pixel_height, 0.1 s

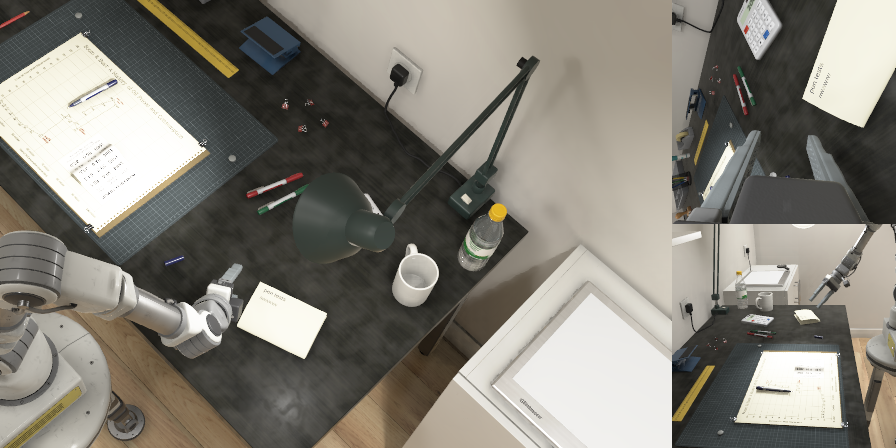R -14 1557 684, 22 70 68, -10 71 -69, 50. Camera 1674, 10 88 46, 99 -11 0

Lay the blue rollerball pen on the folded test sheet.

R220261119491490499500
